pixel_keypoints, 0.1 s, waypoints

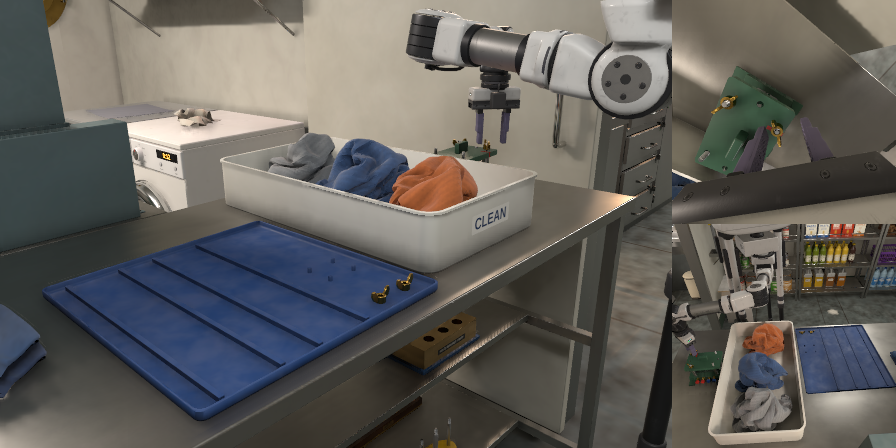R 375 -207 1394, 3 94 34, 100 -3 0, 46. Base. Camera 403, -3 -94 -33

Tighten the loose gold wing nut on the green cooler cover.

R659295510643370510670369510 B499500500
